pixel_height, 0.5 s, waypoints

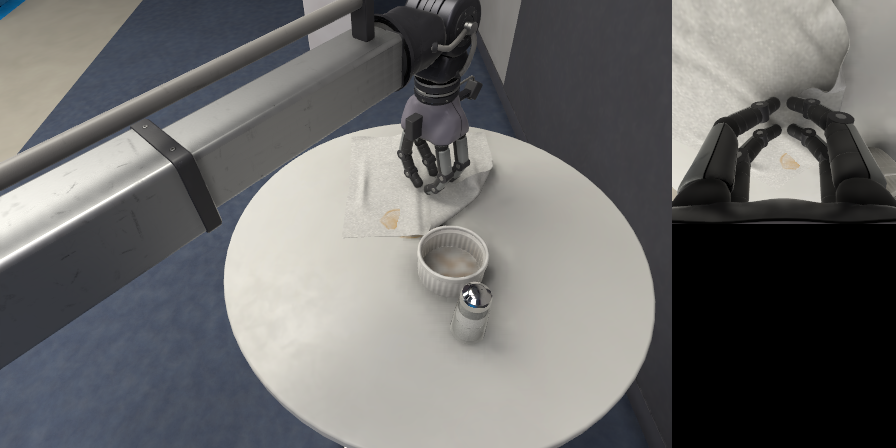R 107 473 514, 2 100 -2, 64 -3 -77, 6, tips 18 -11 147, 18 11 146, -18 11 147, -18 -11 147. Camera 492, -7 74 67, 100 10 0

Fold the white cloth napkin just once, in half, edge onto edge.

R430178015500500500501i500500500m500500500r500500500
